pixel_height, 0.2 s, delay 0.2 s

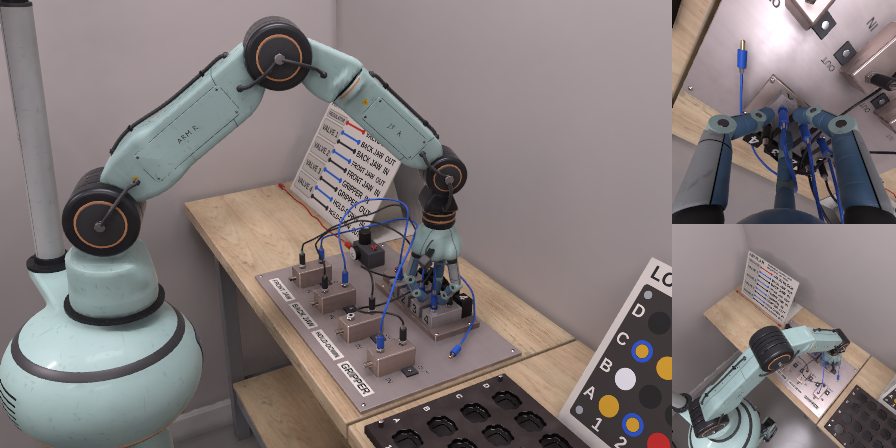R 175 674 1074, 0 100 0, -62 -1 78, 26, tips 0 -21 146, 18 10 147, -17 12 147. Camera 755, -1 44 90, 100 2 0

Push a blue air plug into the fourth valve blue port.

R433292081500500500491t500504500i496498500m503496500
